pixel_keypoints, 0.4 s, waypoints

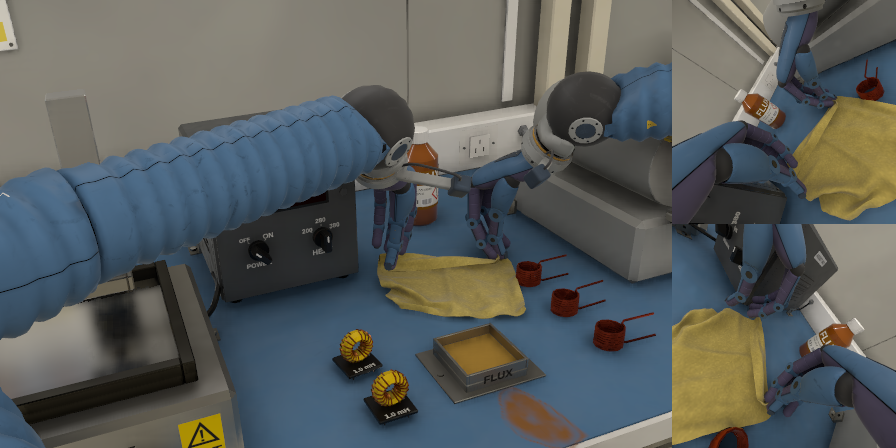R 222 34 936, 5 90 43, -71 -27 65, 0, tips 12 35 143, 24 41 142, 6 45 143, -11 42 138. L 75 36 882, -1 86 51, -26 49 -83, 20, tips 15 -24 144, 23 -59 142, 6 -59 142, -11 -59 138. Camera 463, -5 -90 -43

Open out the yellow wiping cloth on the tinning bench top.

R662415500664539498650531501t505526496i495488493m499492496r500500500 L550440474550575479557552474t500501500i500500500m500500500r500500500
